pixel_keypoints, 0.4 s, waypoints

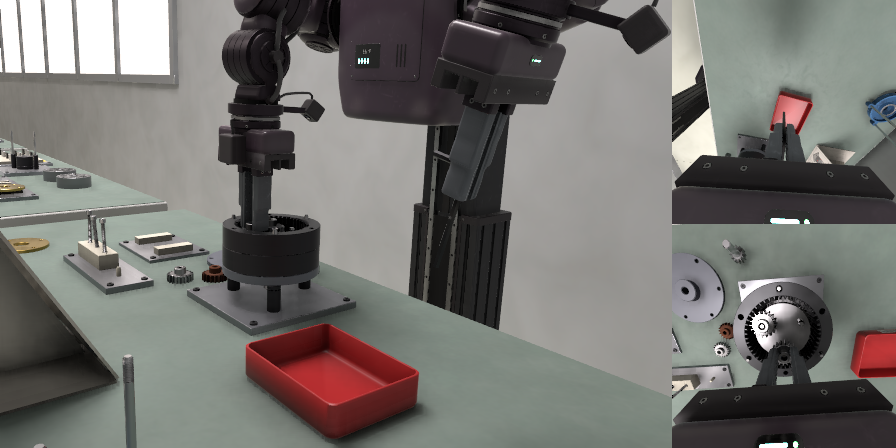R -108 -5 786, -4 97 22, 65 19 -73, 17. L 104 -34 487, -23 90 38, -66 14 -74, 5. Base. Camera 293, 4 -97 -22

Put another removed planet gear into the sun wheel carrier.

R419360501414494493422498509 L675216500619439503631435496 B500500500
